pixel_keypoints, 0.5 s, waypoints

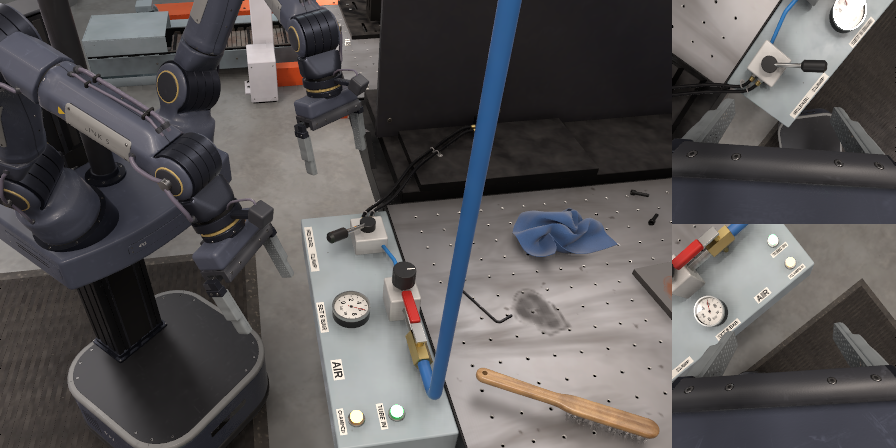R -104 105 886, 39 80 45, -43 59 -68, 110. L 0 -127 1131, 16 86 49, -75 43 -50, 110. Camera 1746, 0 -75 -66

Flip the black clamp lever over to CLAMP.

done
